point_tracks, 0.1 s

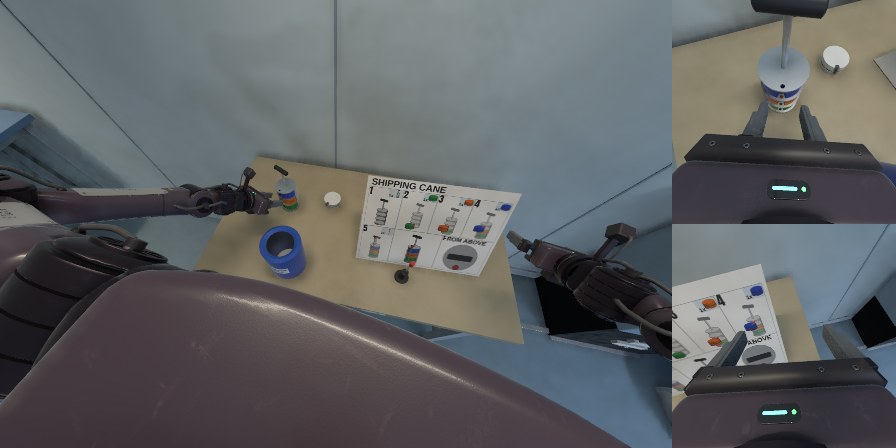R 485 48 535, 29 -29 91, 93 32 -19, 110. L -220 -88 801, 43 -11 89, 79 53 -31, 45. Base. Camera 750, 0 -51 -86
0: (572.7, 266.5, 0.425)
1: (509.0, 234.2, 0.547)
2: (568.9, 252.6, 0.523)
10: (247.2, 198.9, 0.694)
11: (279.9, 202.9, 0.791)
12: (267.1, 193.8, 0.812)
base: (0.000, 0.000, 0.000)

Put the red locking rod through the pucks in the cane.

0: (572.8, 266.7, 0.425)
1: (509.0, 234.3, 0.547)
2: (569.0, 252.7, 0.522)
10: (247.7, 201.5, 0.660)
11: (282.4, 206.5, 0.756)
12: (268.8, 196.2, 0.778)
